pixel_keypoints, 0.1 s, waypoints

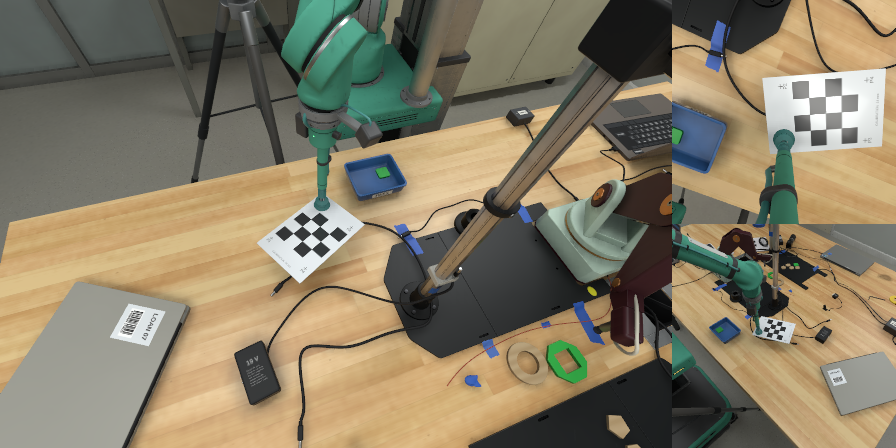R -28 -39 631, -4 57 82, -61 63 -48, 0. Camera 594, 5 -53 -85

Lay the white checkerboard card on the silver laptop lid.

R436440437446503442437510444
